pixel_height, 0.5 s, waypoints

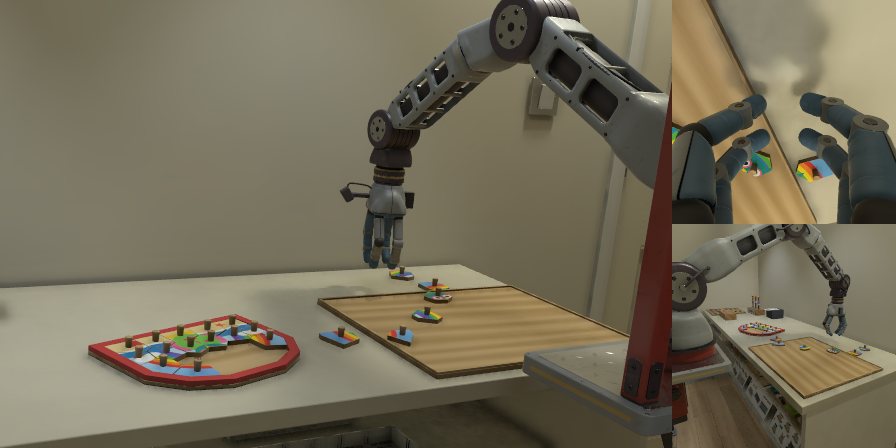R 123 407 1690, 0 100 -1, -18 1 98, 28, tips 18 -22 146, 18 22 147, -18 22 146, -18 -22 146. Camera 478, 2 20 98, 100 -9 0

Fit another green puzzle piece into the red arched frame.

R410251055501495500501i500500500m500500500r500501500
